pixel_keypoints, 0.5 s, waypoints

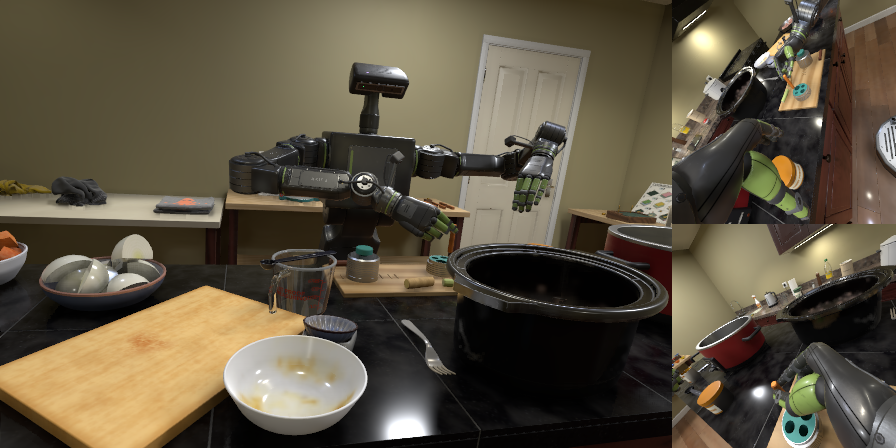R 268 11 956, 80 44 41, 35 21 -91, 0, tips 15 36 124, 16 56 126, 7 44 65, -10 42 58, -22 41 53. L 517 -53 1127, -8 97 22, 61 -13 78, 96, tips 15 12 123, 21 -106 124, 4 -106 125, -13 -107 122, -28 -104 102. Base. Camera 325, 8 -97 -22

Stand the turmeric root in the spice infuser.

R575490507610519507615523508t501507498i501493498m500500501r500500501l500500500 L692405500 B500500500
